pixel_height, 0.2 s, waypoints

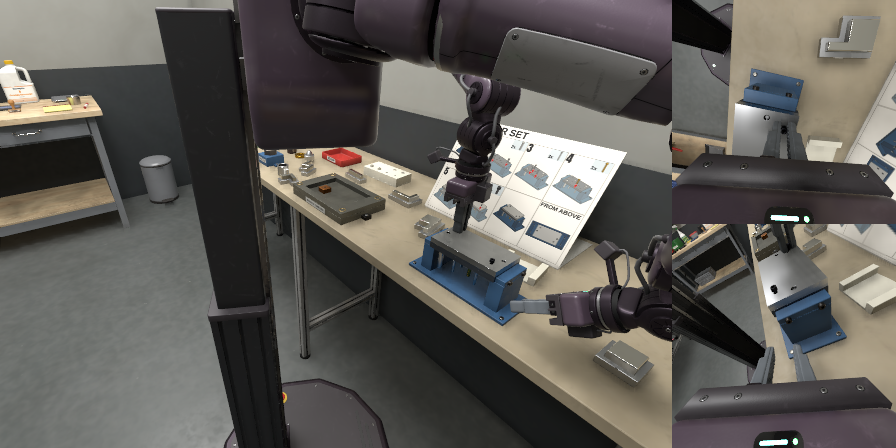R 346 444 483, -50 57 65, 87 28 42, 26. L 286 396 692, 0 100 0, 73 0 69, 9. Base. Camera 510, 0 49 87, 100 -1 0

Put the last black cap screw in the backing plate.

R523304066500500500500 L459226112501577500491 B500500500
